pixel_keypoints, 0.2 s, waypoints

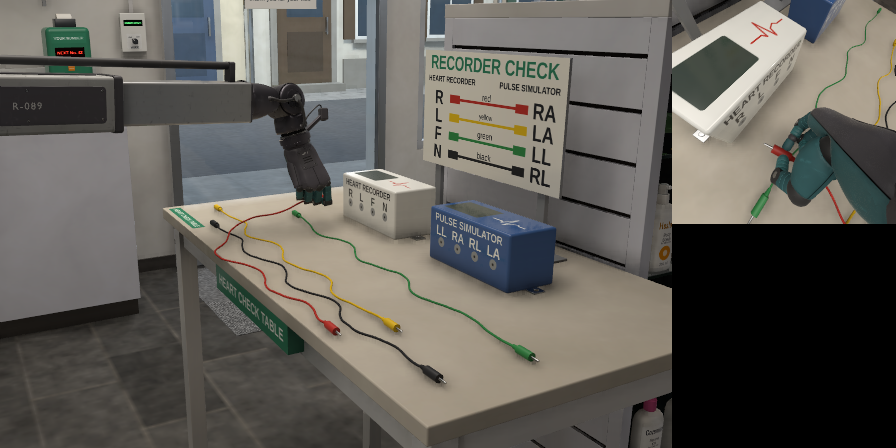R -44 -47 1588, -2 70 72, 50 63 -60, 0, tips 18 37 104, 20 58 104, 7 33 70, -7 29 64, -17 31 57. Base. Camera 1270, 0 -96 -27

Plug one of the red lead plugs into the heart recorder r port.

R490412506489469506493477506t500506496i500493496m500500500r500500499l501500500 B500500500
